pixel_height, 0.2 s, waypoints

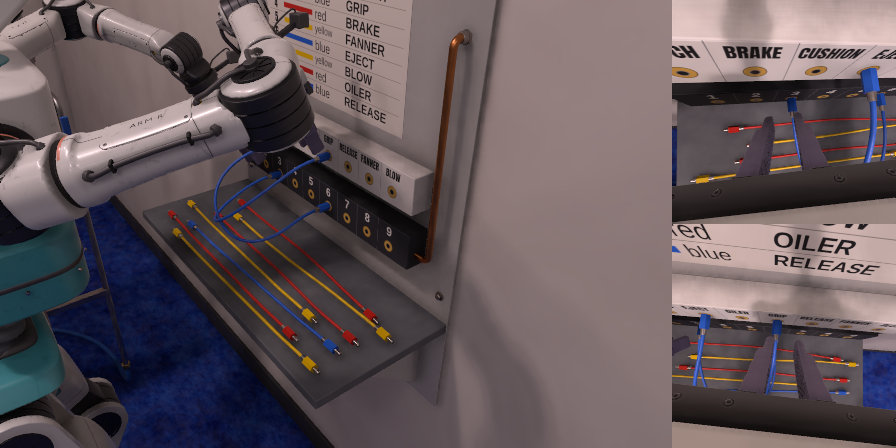R -43 407 935, 36 90 24, 56 0 -83, 28. L -173 517 1109, 46 88 10, 62 -24 -75, 28. Camera 687, 0 53 85, 100 -1 0

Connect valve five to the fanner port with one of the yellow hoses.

R328170260500544501498 L241153162510464517498
